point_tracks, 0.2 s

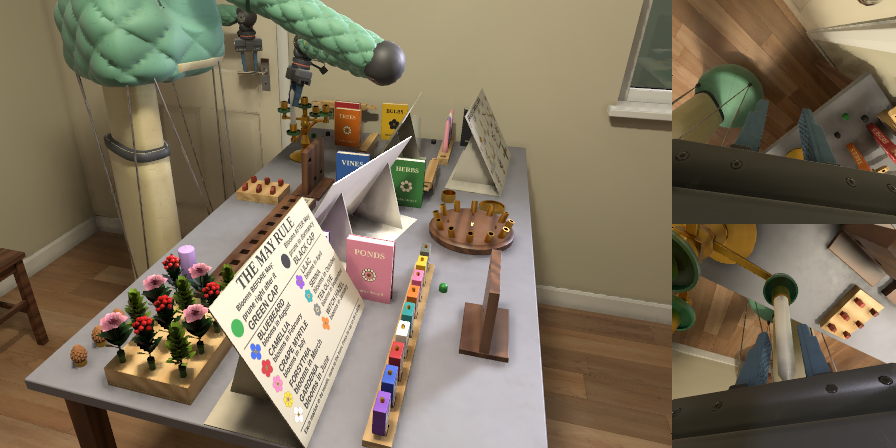R -154 -441 1877, -25 91 34, 47 42 -78, 31. L -368 -668 2231, 0 88 47, 96 -13 24, 36. Base. Camera 750, 0 -88 -47
0: (299.7, 67.4, 1.837)
1: (289.4, 99.3, 1.897)
2: (295.1, 102.6, 1.857)
10: (246.9, 37.9, 2.175)
11: (255.7, 66.9, 2.238)
12: (242.6, 67.6, 2.225)
base: (0.000, 0.000, 0.000)

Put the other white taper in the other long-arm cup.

0: (304.1, 60.6, 1.831)
1: (294.0, 92.8, 1.893)
2: (299.4, 96.0, 1.852)
10: (246.9, 37.8, 2.175)
11: (255.6, 66.8, 2.238)
12: (242.6, 67.6, 2.225)
